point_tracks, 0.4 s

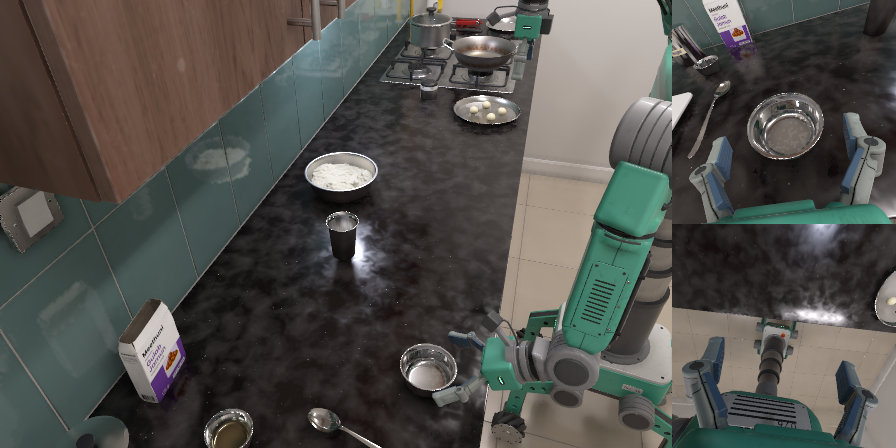R 442 -368 1224, 5 79 61, 43 -57 70, 116. L 188 251 903, -80 22 56, 35 -58 73, 116. Base. Camera 1669, -5 -79 -61
0: (529.7, 16.4, 1.151)
1: (515.4, 79.3, 1.177)
2: (525.6, 58.6, 1.272)
10: (509.5, 361.5, 0.836)
11: (449.3, 337.3, 0.953)
12: (433.6, 398.1, 0.854)
base: (0.000, 0.000, 0.000)

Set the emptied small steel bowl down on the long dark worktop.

0: (529.9, 16.2, 1.152)
1: (515.5, 79.0, 1.177)
2: (525.7, 58.5, 1.272)
10: (527.3, 332.6, 0.786)
11: (461.5, 310.7, 0.903)
12: (446.2, 371.9, 0.804)
